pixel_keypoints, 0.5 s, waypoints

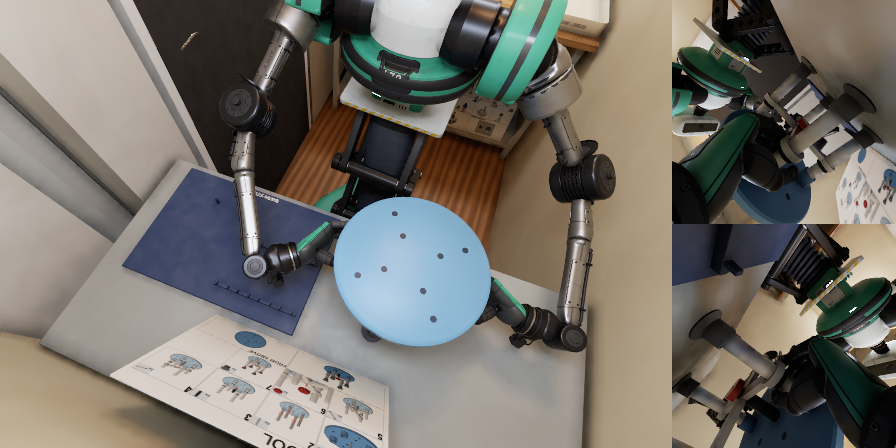R 55 62 719, 96 27 -12, 29 -82 50, 29, tips 13 23 124, 21 69 126, 4 66 124, -12 66 120, -28 68 109. L 225 160 676, -98 12 -17, 19 86 -48, 40, tips 16 -22 124, 21 -83 125, 5 -72 126, -12 -72 121, -27 -72 109. Base. Camera 804, 2 -45 -89

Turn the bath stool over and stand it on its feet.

R472519500519571484529514516t502478500i501524500m500526501r499527501l500526498 L663603500618654486602583514t499521500i500485500m499479499r500479501l500481499 B500500500
